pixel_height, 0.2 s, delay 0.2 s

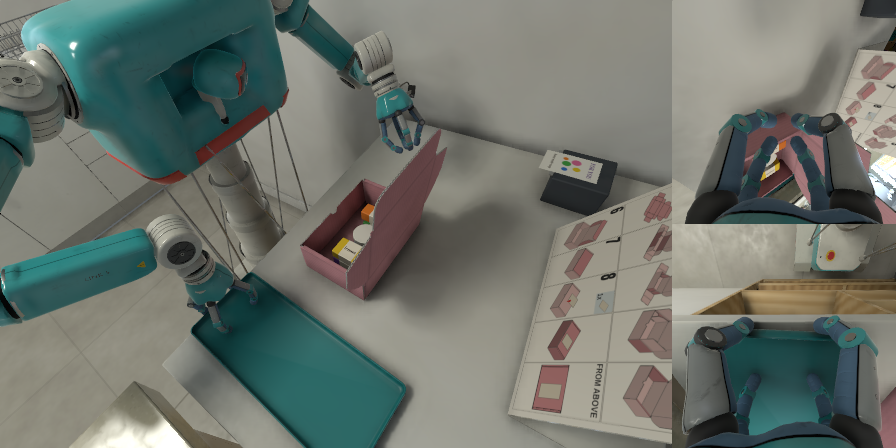R -288 588 296, 6 100 -4, 98 -5 17, 86, tips 0 -50 123, 49 0 123, 0 49 123, -49 0 123. L 119 472 629, 33 81 -49, 94 -26 19, 26, tips 0 20 123, 20 0 123, 0 -20 123, -20 0 123. Base. Camera 605, -8 76 64, 99 11 0

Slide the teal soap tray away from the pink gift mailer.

R240313018499500499499t500501500i500500500m500500500r500500500 L407144133t500500500i500500500m500500500r500500500 B500500500
